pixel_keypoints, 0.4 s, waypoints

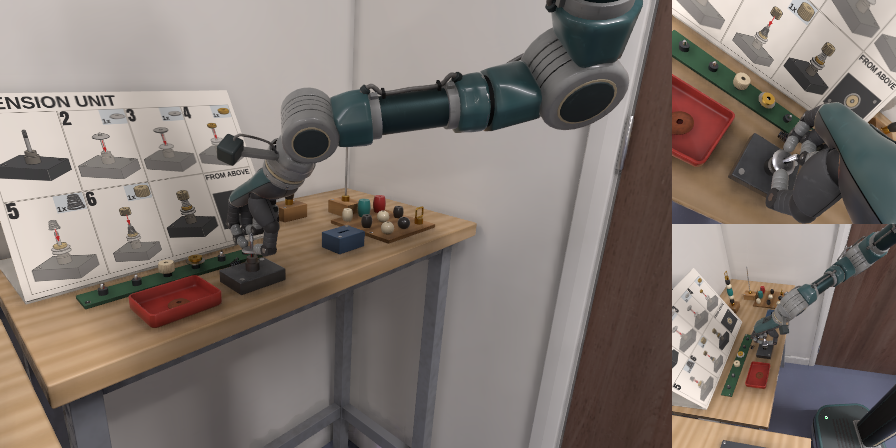R -125 43 682, -4 96 28, -69 -23 68, 12, tips 17 27 106, 17 65 108, 6 44 67, -10 41 60, -21 41 55. Base. Camera 1154, 2 -95 -31

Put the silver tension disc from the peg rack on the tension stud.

R415431503421553506411546501t500501499i500497499m500500500r500499500l500500500 B500500500
